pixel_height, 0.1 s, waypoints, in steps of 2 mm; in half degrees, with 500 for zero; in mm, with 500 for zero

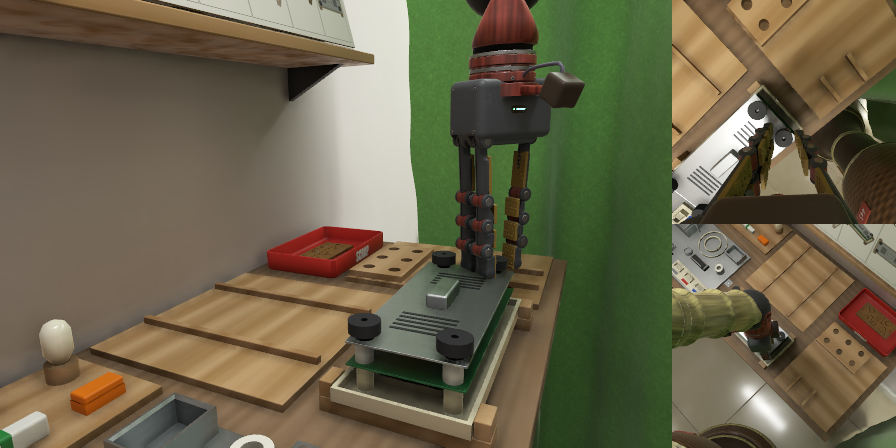R 168 150 499, 1 100 0, 92 -1 38, 33. Camera 1056, -1 22 97, 100 3 0

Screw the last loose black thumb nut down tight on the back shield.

R494251453500437500500
